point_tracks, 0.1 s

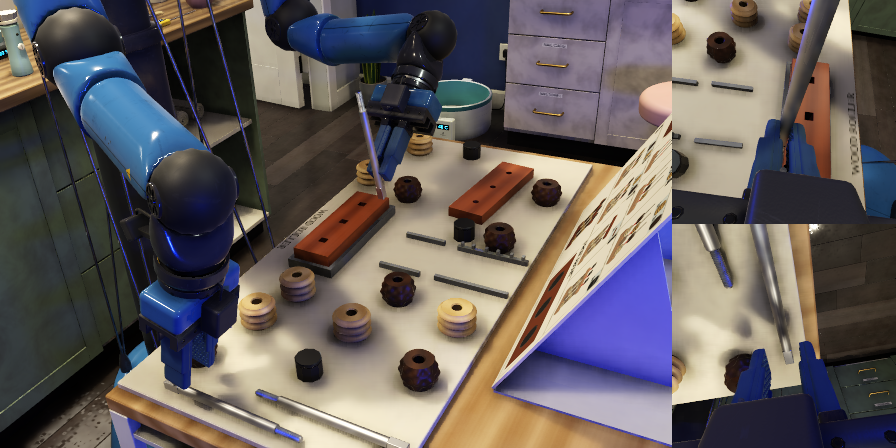R -155 147 765, -13 79 60, -52 46 -72, 28. L 65 -79 1032, -35 91 -22, -84 -20 51, 9. Base. Camera 559, -7 -86 -50
0: (190.6, 278.1, 0.693)
1: (203.6, 348.7, 0.782)
2: (173.6, 375.9, 0.748)
10: (408.1, 95.2, 1.059)
11: (371.7, 166.5, 1.040)
12: (389.2, 169.7, 1.025)
base: (0.000, 0.000, 0.000)

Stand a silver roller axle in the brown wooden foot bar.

0: (190.6, 278.2, 0.693)
1: (203.7, 348.8, 0.782)
2: (173.7, 376.0, 0.748)
10: (400.8, 102.1, 1.093)
11: (364.3, 165.7, 1.056)
12: (376.5, 168.0, 1.046)
